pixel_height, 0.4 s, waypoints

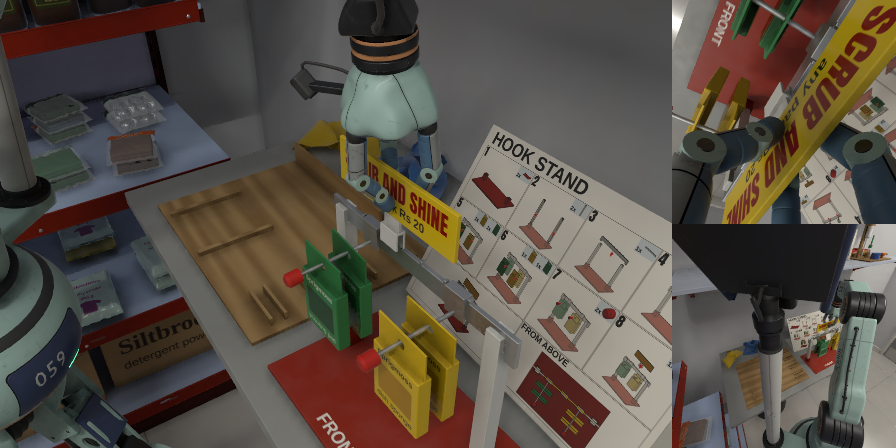R 46 340 530, 7 100 7, 84 -9 53, 6, tips 0 -8 147, 10 8 149, -9 8 148. Base. Camera 672, -2 58 82, 100 4 0

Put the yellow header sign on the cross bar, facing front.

R412200328499500499494t500510495i497494498m503493497
